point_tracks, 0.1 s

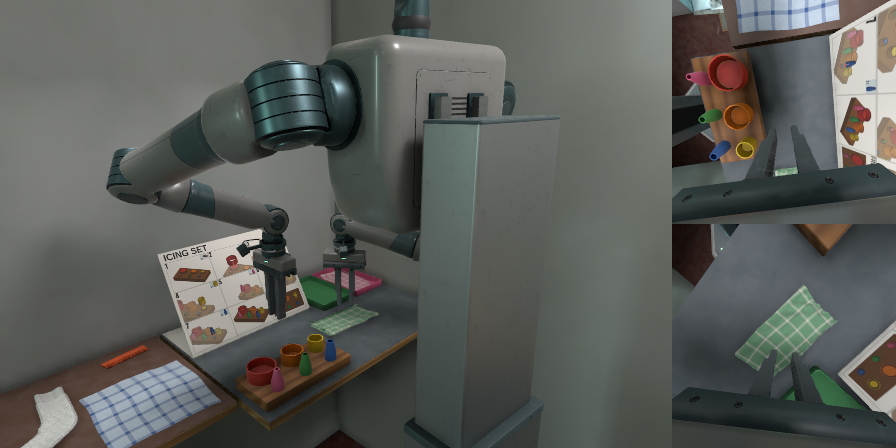R 29 243 1403, 2 96 27, -98 -4 19, 26. L -159 237 1192, 2 96 27, -70 -18 69, 26. Base. Camera 658, -2 -97 -26
0: (343.8, 264.2, 1.371)
1: (351.4, 300.1, 1.398)
2: (337.1, 299.1, 1.407)
10: (273.5, 269.3, 1.160)
11: (270.8, 308.2, 1.208)
12: (281.2, 313.6, 1.177)
base: (0.000, 0.000, 0.000)

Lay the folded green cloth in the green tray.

0: (338.9, 266.6, 1.351)
1: (346.8, 302.4, 1.383)
2: (332.0, 302.7, 1.382)
10: (265.0, 270.5, 1.134)
11: (262.5, 310.4, 1.181)
12: (273.1, 315.9, 1.149)
